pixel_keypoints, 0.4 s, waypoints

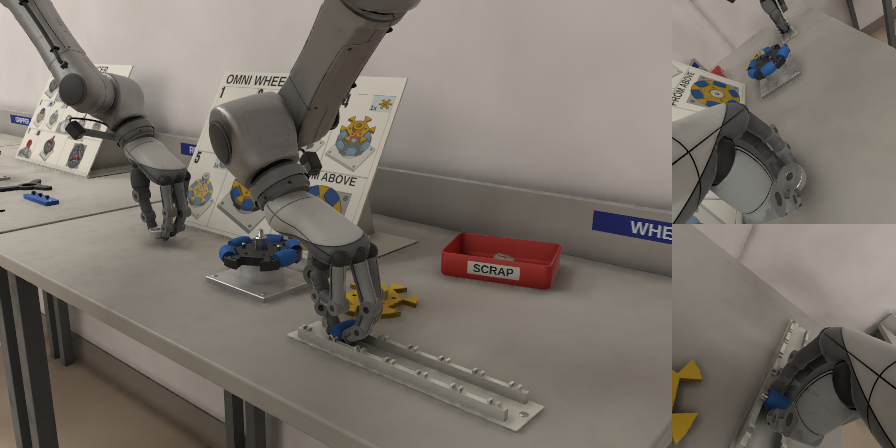R 8 108 698, 6 98 21, 73 10 -68, 14, tips 16 36 133, 26 66 135, 7 66 134, -11 43 69. L -287 7 1074, 0 97 26, -83 -14 54, 21, tips 15 -31 134, 26 -70 135, 7 -66 134, -11 -46 60. Camera 1114, 0 -96 -26

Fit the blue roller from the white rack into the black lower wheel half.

R503425480499590481512597493t505538481i496480492m498482491r500501495 L320396500320503496331506504t497471489i496522491m500507497r500500500
